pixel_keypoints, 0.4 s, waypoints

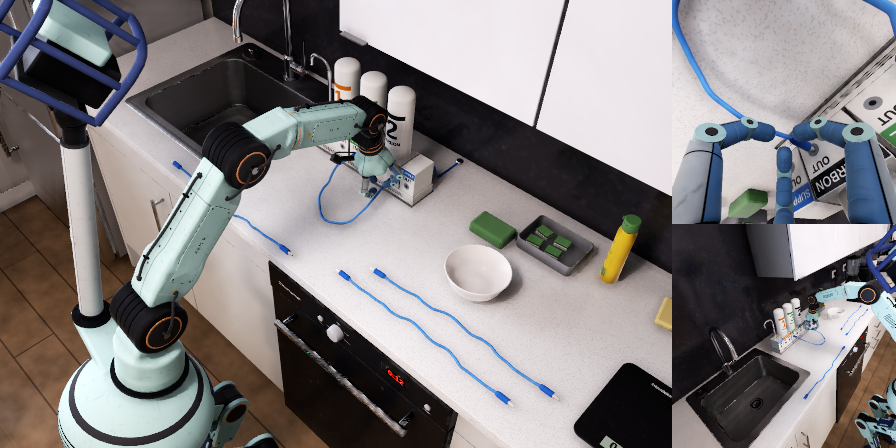R 106 -93 1664, 16 58 80, 55 -73 42, 22, tips 0 -19 133, 17 9 133, -16 10 133. Base. Camera 2080, 0 -71 -71

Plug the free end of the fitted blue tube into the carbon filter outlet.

R535397501537450502545436500t500501499i500500500m500500500 B500500500
